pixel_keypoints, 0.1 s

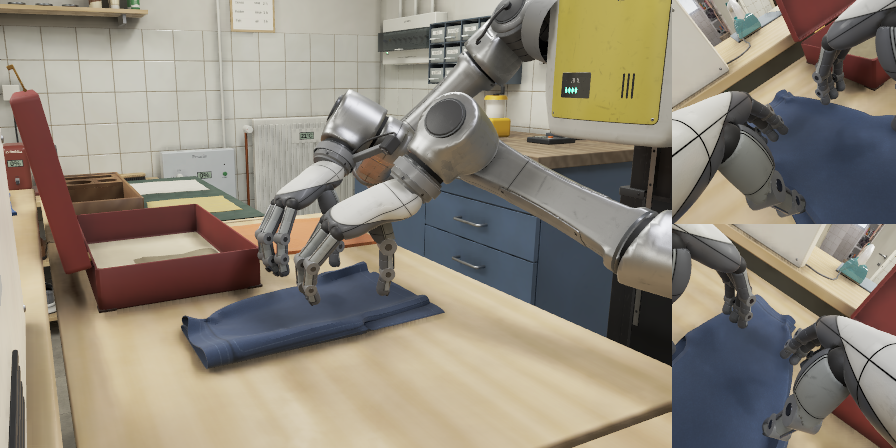R -38 54 879, 5 100 6, -81 8 -58, 79, tips 11 4 134, 25 99 135, 7 99 135, -11 99 131. L 13 77 779, -10 93 36, 96 -1 29, 79, tips 11 -3 134, 25 -98 135, 6 -98 136, -12 -99 131. Base. Camera 311, -1 -97 -23

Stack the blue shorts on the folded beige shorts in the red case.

R468443503499562502445574505t500500500i500499500m500499500r500500500 L518468504544596504473602506t500499500i500500500m500500500r500501500 B500500500
